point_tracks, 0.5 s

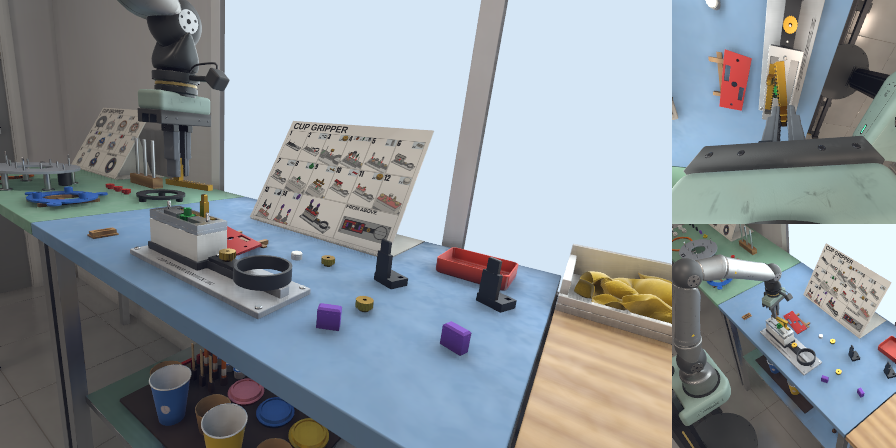R -267 -93 610, -8 97 24, -35 20 -91, 9. Base. Camera 246, 8 -97 -25
0: (175.6, 93.4, 0.581)
1: (183.6, 167.6, 0.623)
2: (170.6, 168.7, 0.597)
base: (0.000, 0.000, 0.000)

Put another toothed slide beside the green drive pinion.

0: (166.7, 119.8, 0.591)
1: (174.3, 191.6, 0.629)
2: (163.2, 192.6, 0.613)
